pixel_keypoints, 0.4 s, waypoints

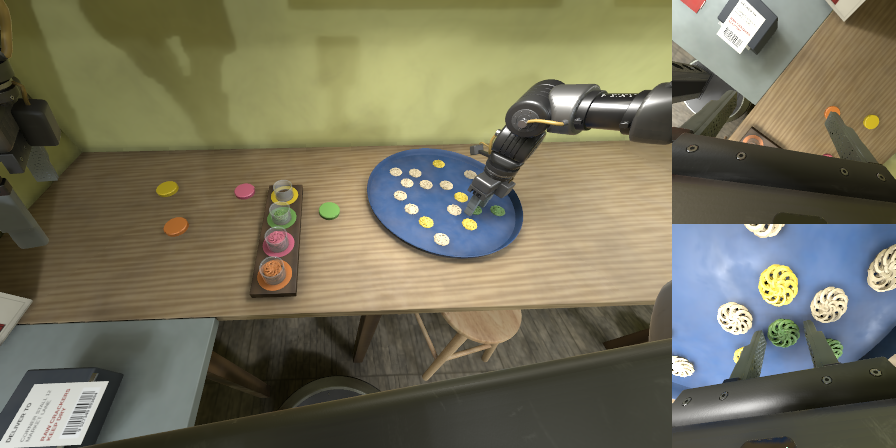R 391 -49 710, 0 62 78, 83 -43 35, 48. L -352 -27 300, -26 71 65, -50 -68 54, 110. Base. Head -9 52. Camera 545, 0 -62 -78

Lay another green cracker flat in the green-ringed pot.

R659423500631479503645466497 L138305500 B500500500
